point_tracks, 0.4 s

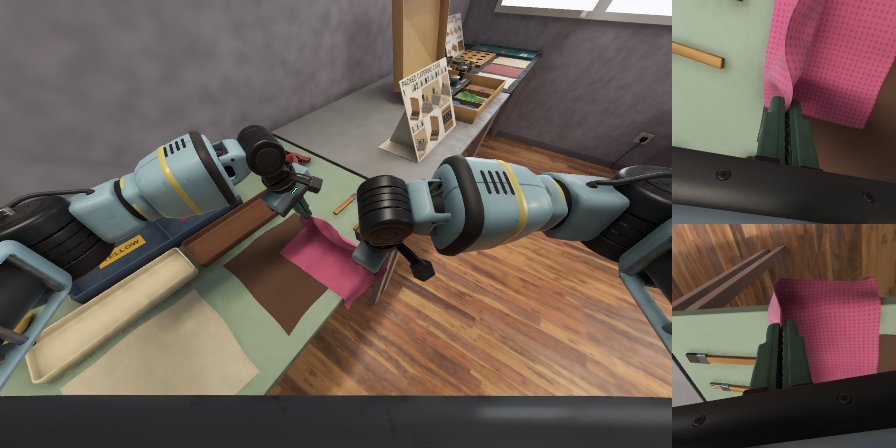R 93 71 483, 14 43 89, -58 76 -28, 2. L -78 -27 573, 27 50 82, -58 77 -27, 2. Base. Head 0 49. Camera 1320, 0 -66 -75
0: (380.3, 234.7, 0.376)
1: (380.7, 251.9, 0.486)
2: (375.3, 260.1, 0.480)
10: (282.9, 181.8, 0.474)
11: (301.9, 215.6, 0.570)
12: (307.2, 209.1, 0.576)
base: (0.000, 0.000, 0.000)
head: (0.002, 0.851)

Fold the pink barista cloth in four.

0: (365.5, 262.7, 0.373)
1: (373.6, 266.0, 0.485)
2: (368.8, 273.9, 0.483)
10: (270.7, 203.5, 0.472)
11: (296.3, 228.6, 0.572)
12: (301.6, 220.6, 0.576)
